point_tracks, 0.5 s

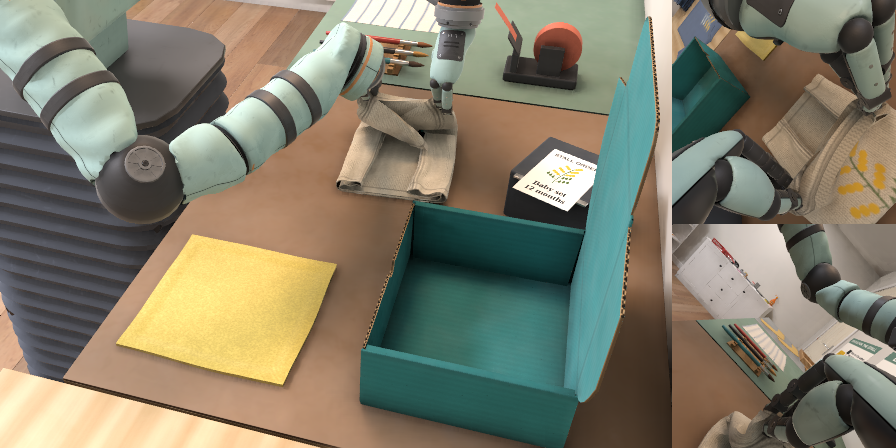R 45 -197 1096, 11 47 88, 25 -87 43, 0, tips 12 30 105, 20 41 105, 2 39 106. L 155 -180 1084, 11 48 87, 20 -87 45, 1, tips 11 -34 105, 14 -47 106, 4 -49 104. Base. Camera 642, 0 -78 -63
0: (358.6, 30.8, 0.990)
1: (364.0, 93.3, 1.091)
2: (367.1, 82.4, 1.100)
3: (0.012, 0.030, 0.105)
4: (0.020, 0.041, 0.105)
5: (0.002, 0.039, 0.106)
10: (443.3, 41.0, 0.980)
11: (443.2, 92.3, 1.089)
12: (441.2, 104.1, 1.079)
13: (0.011, -0.034, 0.105)
14: (0.014, -0.047, 0.106)
15: (0.004, -0.049, 0.104)
base: (0.000, 0.000, 0.000)

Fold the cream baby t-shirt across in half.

0: (351.8, 69.8, 0.979)
1: (359.3, 123.5, 1.085)
2: (362.3, 111.7, 1.092)
3: (0.015, 0.051, 0.097)
4: (0.016, 0.027, 0.099)
5: (0.004, 0.032, 0.102)
10: (437.0, 77.0, 0.968)
11: (438.8, 119.2, 1.080)
12: (436.9, 131.2, 1.073)
13: (0.015, -0.053, 0.097)
14: (0.016, -0.032, 0.100)
15: (0.003, -0.046, 0.103)
